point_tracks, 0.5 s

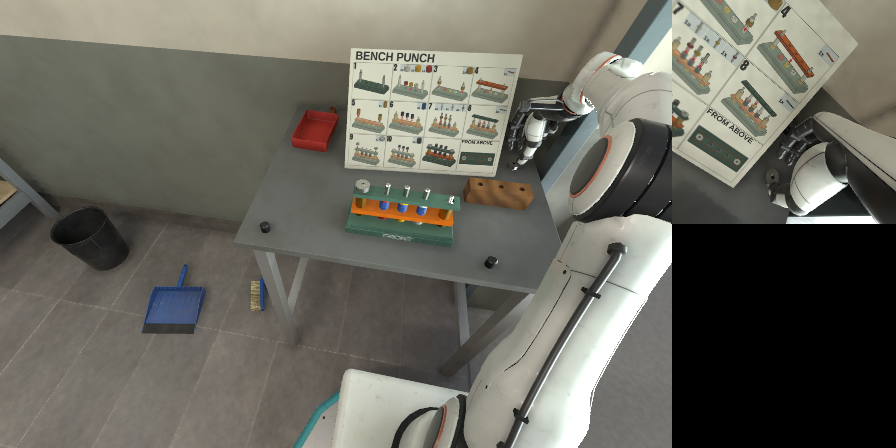R 500 -200 854, 7 64 77, 11 -77 63, 42, tips 21 35 177, 34 98 178, 9 98 178, -14 57 93, -30 55 85. Base. Camera 597, 0 -63 -78
0: (536.4, 110.0, 0.762)
1: (520.6, 157.3, 0.834)
2: (514.6, 143.1, 0.873)
3: (0.021, 0.035, 0.177)
4: (0.034, 0.098, 0.178)
5: (0.009, 0.098, 0.178)
6: (-0.014, 0.057, 0.093)
7: (-0.030, 0.055, 0.085)
base: (0.000, 0.000, 0.000)

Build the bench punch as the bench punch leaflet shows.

0: (535.8, 110.5, 0.763)
1: (520.0, 157.5, 0.836)
2: (514.2, 143.3, 0.875)
